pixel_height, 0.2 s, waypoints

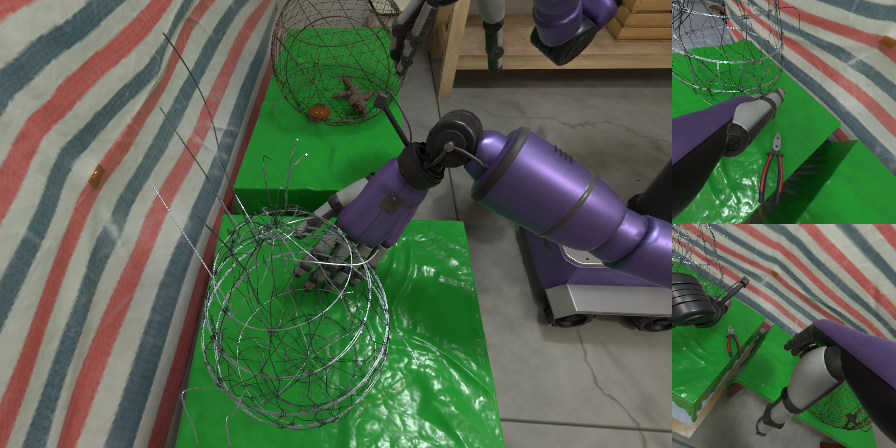R 223 410 785, 0 100 0, -100 0 7, 168, tips 26 -18 216, 37 182 218, 7 183 219, -22 184 213, -49 181 180. L -33 651 589, -42 67 61, 48 -41 78, 52, tips 97 -182 130, 47 -251 169, 8 -268 178, -31 -254 170, -70 -215 149. Camera 762, -4 77 64, 100 5 0

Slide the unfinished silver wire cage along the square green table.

R447062353500500500500 L334211112499499501501t500500500i500500500m499499498r500500500l500500500
